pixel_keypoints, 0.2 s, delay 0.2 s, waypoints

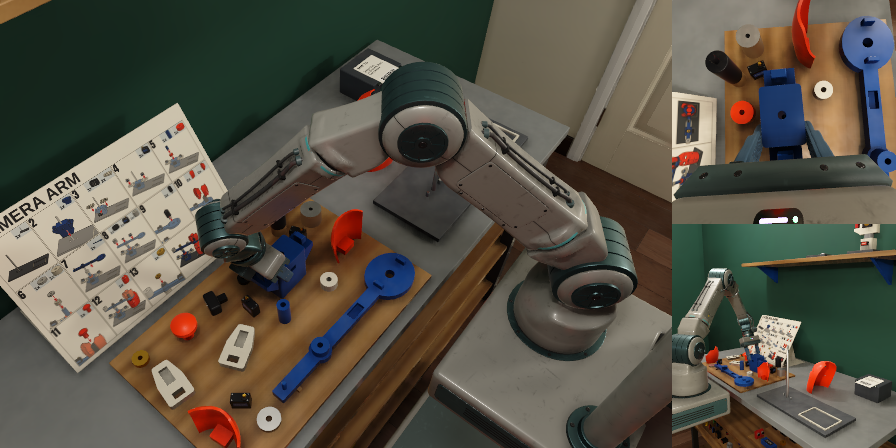R -115 79 1046, 24 32 92, 79 48 -38, 54. Base. Camera 946, 0 -63 -78

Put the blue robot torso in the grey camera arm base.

R409512467422531468448556471 B500500500
